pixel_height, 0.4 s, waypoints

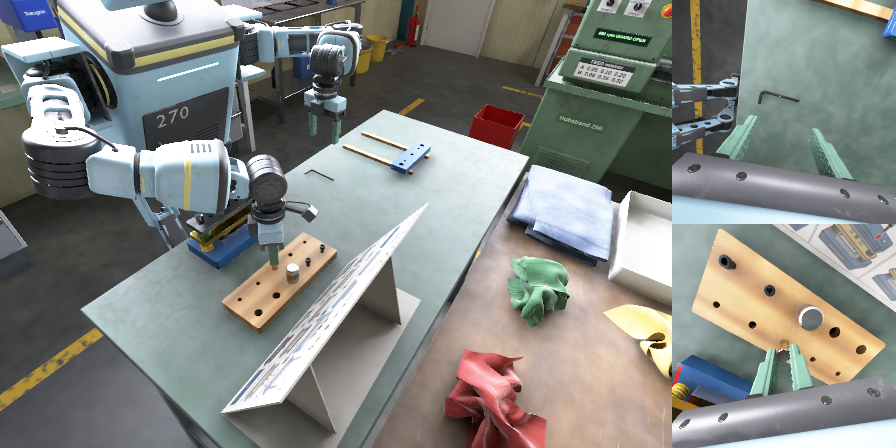R -114 595 551, 0 100 0, 17 0 -99, 17. L -12 508 958, 0 100 0, 82 0 -58, 70. Base. Camera 660, 3 67 74, 100 -4 0

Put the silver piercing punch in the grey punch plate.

R266234122500500500483 B500500500
